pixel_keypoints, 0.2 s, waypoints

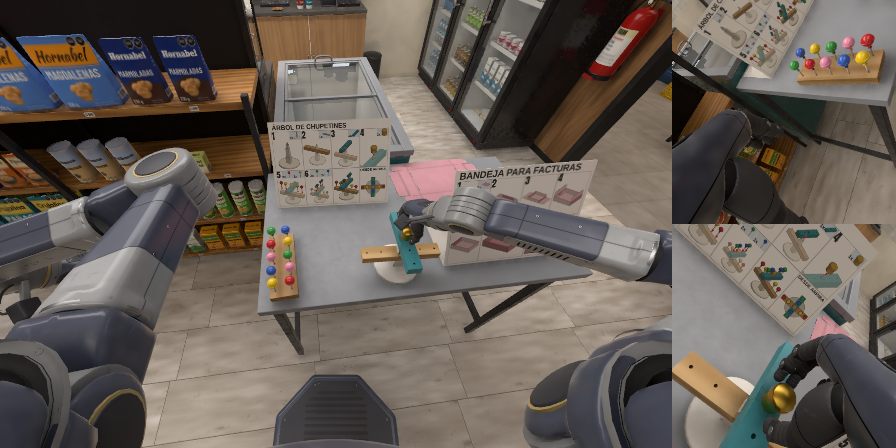R 189 23 644, 1 62 78, -19 -77 61, 38, tips 14 21 124, 24 73 125, 6 73 125, -10 42 58, -22 41 52. L -438 127 532, 0 62 79, -55 66 -52, 96, tips 15 12 123, 21 -106 124, 4 -106 125, -13 -107 122, -28 -104 102. Base. Head 0 52. Camera 1521, 0 -61 -79

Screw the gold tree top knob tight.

R583464501581523505560500497t500499500i500500500m500501500r500499506l501497506 L256542502272618501324556502t500500500 B500500500
